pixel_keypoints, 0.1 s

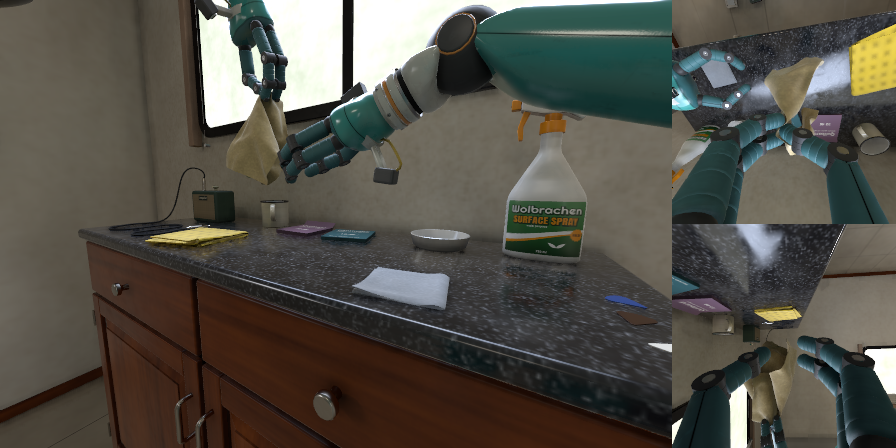R -49 -81 386, -74 36 57, -57 13 -81, 29, tips 0 -24 145, 12 23 146, -12 22 146. L -119 -224 452, 22 96 20, -72 2 69, 0, tips 0 4 141, 12 -7 144, -12 -6 144. Head 33 8. Camera 941, 0 -99 -14

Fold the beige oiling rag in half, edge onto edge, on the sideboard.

R520360527465414523440411514t500500500i500500500m500500500 L412185498t500483490i500517492m500515493
